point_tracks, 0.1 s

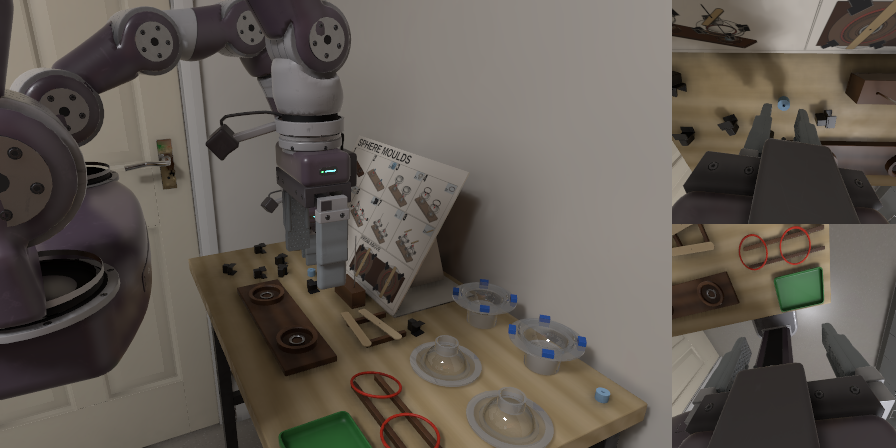R -25 35 527, 1 94 35, 39 32 -86, 94. L -57 69 1046, 1 93 36, 26 34 -90, 32. Base. Camera 483, -1 -94 -35
0: (309.5, 147.5, 0.485)
1: (295.5, 237.1, 0.576)
2: (332.1, 276.4, 0.478)
10: (307.8, 202.7, 1.004)
11: (311.9, 259.4, 1.023)
12: (306.8, 249.9, 1.070)
base: (0.000, 0.000, 0.000)

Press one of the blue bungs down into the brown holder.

0: (309.2, 147.5, 0.485)
1: (295.4, 237.0, 0.576)
2: (332.0, 276.4, 0.478)
10: (307.7, 202.8, 1.004)
11: (311.8, 259.4, 1.023)
12: (306.7, 249.9, 1.070)
